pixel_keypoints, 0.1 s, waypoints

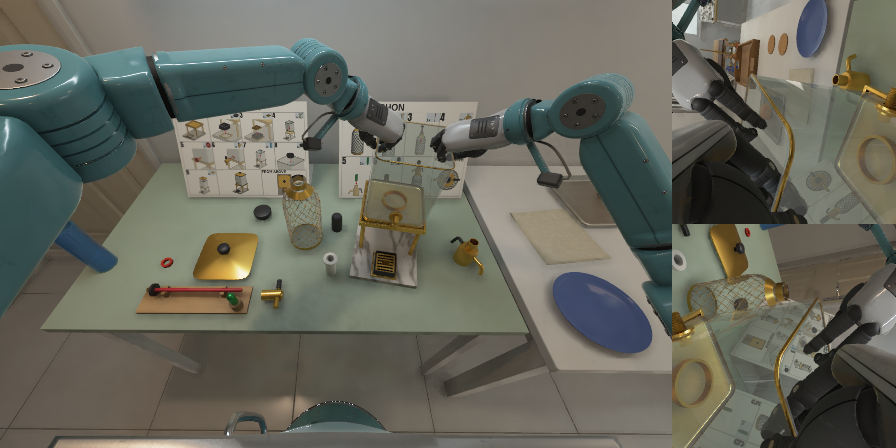R 230 -141 518, 7 5 100, -98 -17 8, 0, tips 15 40 124, 21 52 125, 4 53 125. L 89 -166 529, 8 5 100, -98 -17 9, 0, tips 15 -40 124, 21 -52 126, 2 -53 124. Base. Head 0 50. Camera 1369, 0 -64 -77

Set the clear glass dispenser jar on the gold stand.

R633355507613396504600393506t503536479i497473485m501486492 L542341518533382514542383513t504463479i498527485m503513492 B500501500
